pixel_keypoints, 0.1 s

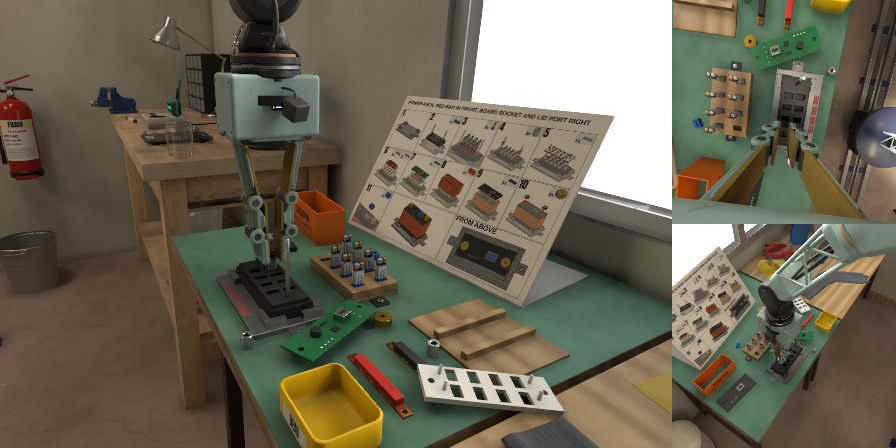R -96 31 657, -2 94 34, -88 14 -45, 15. Camera 325, 2 -94 -34

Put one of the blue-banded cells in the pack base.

R433413501449527505421535497
